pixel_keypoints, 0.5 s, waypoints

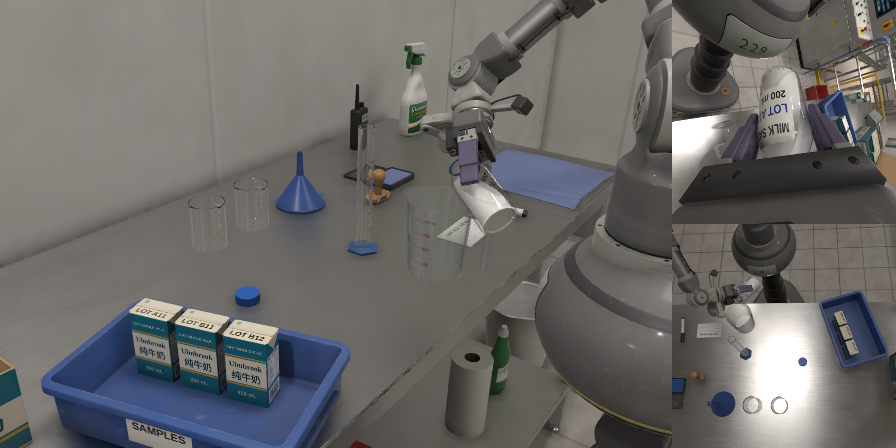R 227 -58 1065, -7 89 -45, -44 -43 -79, 66. Camera 594, 1 -91 -42

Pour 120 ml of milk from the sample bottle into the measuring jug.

R634355501644461495631427503
